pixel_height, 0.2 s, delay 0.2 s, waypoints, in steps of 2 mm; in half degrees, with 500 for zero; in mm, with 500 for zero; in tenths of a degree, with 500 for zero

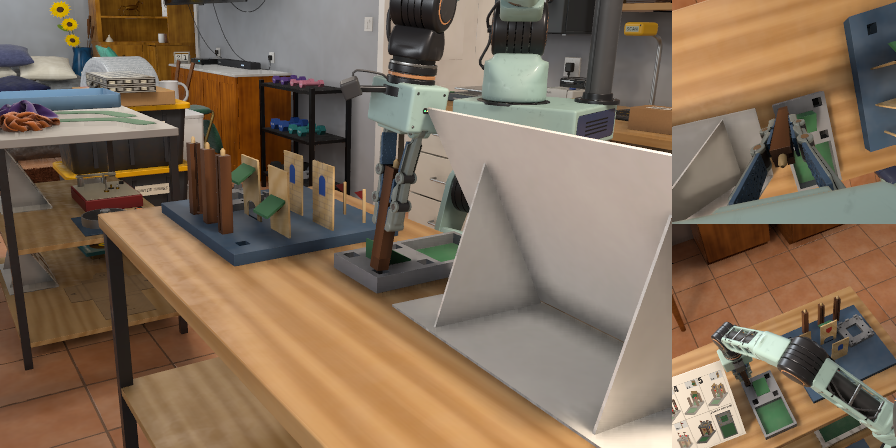R 77 250 892, -12 99 3, -50 -8 86, 19. Base. Camera 1183, 0 29 96, 100 -1 0

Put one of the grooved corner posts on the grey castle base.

R391215464500500500481 B500500500
